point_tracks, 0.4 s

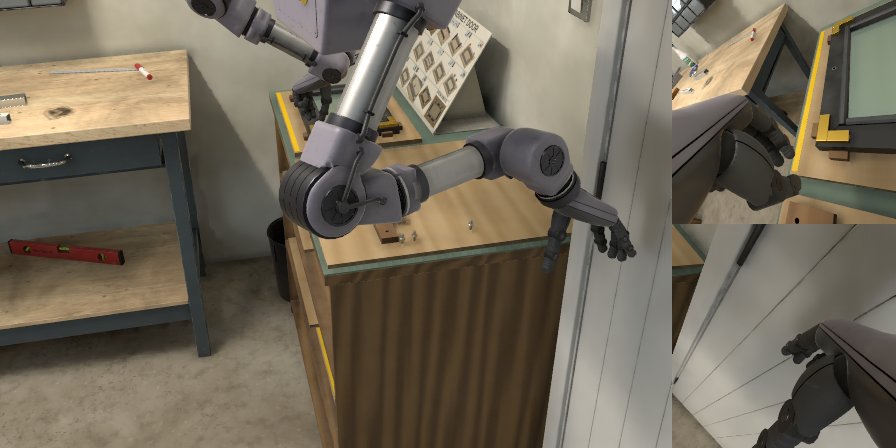R 384 52 1204, 7 90 42, 91 -22 34, 96, tips 15 -12 123, 26 105 124, 5 106 125, -16 106 122, -40 102 103. L -49 -272 1904, 4 86 51, 73 32 -60, 18, tips 15 -31 124, 22 -63 125, 5 -64 126, -11 -40 66, -27 -37 59. Base. Camera 843, -4 -86 -51
0: (582.8, 185.8, 1.154)
1: (547.3, 264.7, 1.185)
2: (606.4, 247.4, 1.224)
3: (0.015, -0.012, 0.123)
4: (0.026, 0.105, 0.124)
5: (0.005, 0.106, 0.125)
6: (-0.016, 0.106, 0.122)
7: (-0.040, 0.102, 0.103)
10: (312.8, 68.4, 1.843)
11: (321.0, 116.3, 1.893)
12: (310.1, 112.7, 1.915)
13: (0.015, -0.031, 0.124)
14: (0.022, -0.063, 0.125)
15: (0.005, -0.064, 0.126)
16: (-0.011, -0.040, 0.066)
17: (-0.027, -0.037, 0.059)
base: (0.000, 0.000, 0.000)

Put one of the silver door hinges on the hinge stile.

0: (583.1, 185.8, 1.154)
1: (547.5, 264.8, 1.185)
2: (606.6, 247.4, 1.224)
10: (329.4, 84.6, 1.762)
11: (337.9, 133.9, 1.813)
12: (325.3, 130.6, 1.833)
13: (0.015, -0.030, 0.125)
14: (0.022, -0.064, 0.125)
15: (0.005, -0.063, 0.125)
16: (-0.012, -0.040, 0.065)
17: (-0.027, -0.038, 0.059)
